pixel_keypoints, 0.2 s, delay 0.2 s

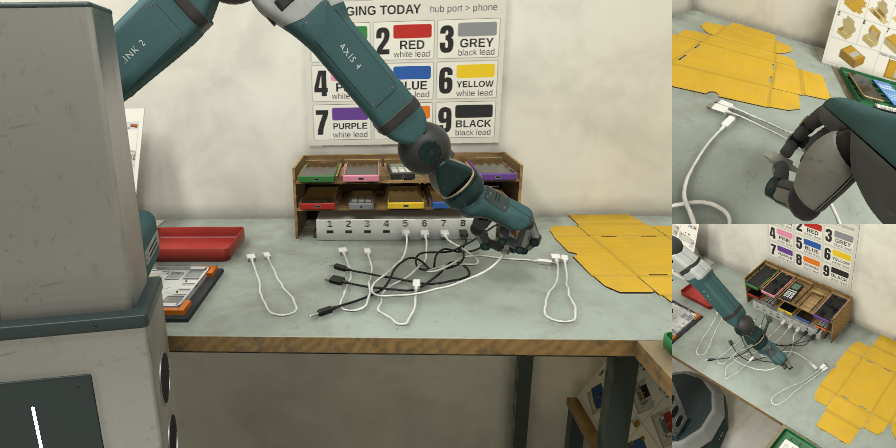R 275 49 899, 18 76 62, 92 9 -38, 1, tips 18 35 106, 18 58 107, 6 45 62. Base. Camera 1178, -3 -96 -29

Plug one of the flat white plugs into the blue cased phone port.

R648393514642485512653486515t501508496i501492495m500500501
